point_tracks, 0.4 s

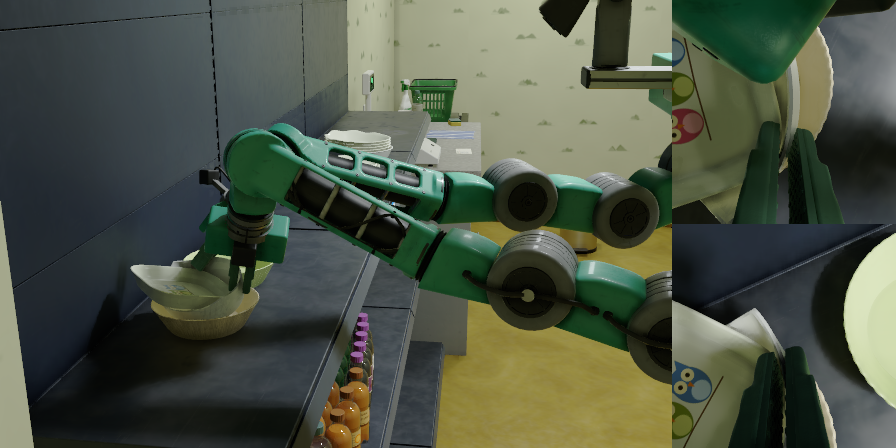R -225 70 1302, -58 71 40, 33 -25 91, 6. L -145 99 1206, -18 74 65, 98 15 10, 9. Base. Camera 1694, -2 -96 -28
0: (235.4, 213.7, 1.254)
1: (192.0, 269.0, 1.291)
2: (199.7, 264.3, 1.314)
10: (246.7, 230.1, 1.128)
11: (247.9, 290.5, 1.207)
12: (228.6, 287.8, 1.205)
base: (0.000, 0.000, 0.000)

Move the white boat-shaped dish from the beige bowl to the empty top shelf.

0: (235.5, 211.7, 1.253)
1: (192.9, 266.6, 1.292)
2: (199.0, 263.0, 1.310)
10: (246.7, 227.9, 1.127)
11: (244.3, 287.9, 1.206)
12: (230.9, 286.0, 1.204)
